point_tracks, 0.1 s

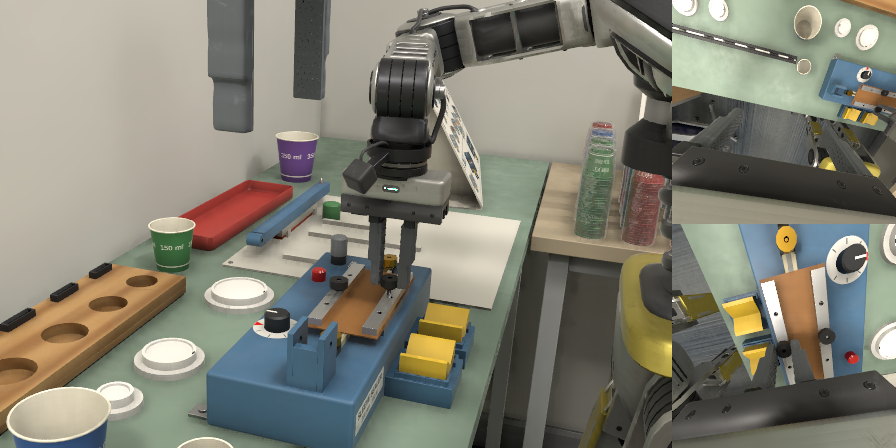R 62 58 884, -4 95 32, -95 -14 28, 20. L -37 -80 477, -4 95 32, 31 -29 90, 110. Base. Camera 1261, 4 -95 -32
0: (396.6, 171.8, 0.845)
1: (407.1, 277.6, 0.878)
2: (372.5, 272.1, 0.889)
10: (278.2, -122.4, 0.438)
11: (310.8, 78.6, 0.536)
12: (228.7, 109.6, 0.418)
base: (0.000, 0.000, 0.000)

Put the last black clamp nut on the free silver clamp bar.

0: (396.5, 173.6, 0.846)
1: (398.3, 277.8, 0.881)
2: (380.9, 275.0, 0.887)
